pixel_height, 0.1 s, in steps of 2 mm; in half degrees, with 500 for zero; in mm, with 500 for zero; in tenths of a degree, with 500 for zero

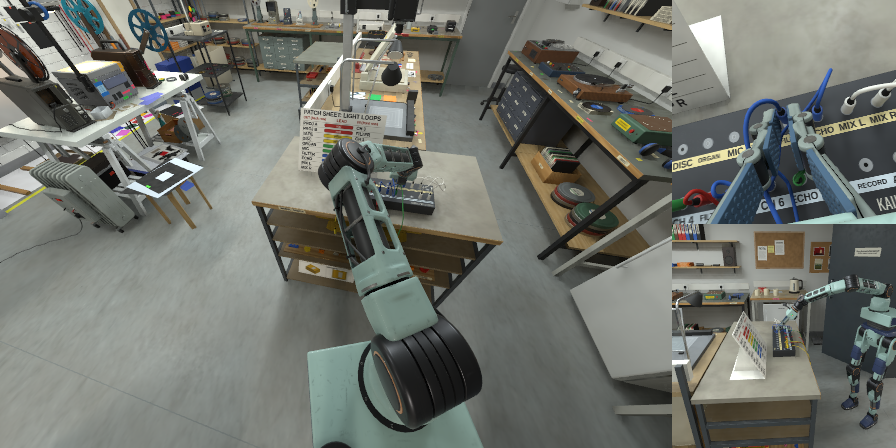R 278 634 806, 13 76 64, 98 0 -21, 10. Base. Camera 1594, 0 76 65, 100 0 0

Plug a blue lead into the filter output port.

R397178479500500500490 B500500500
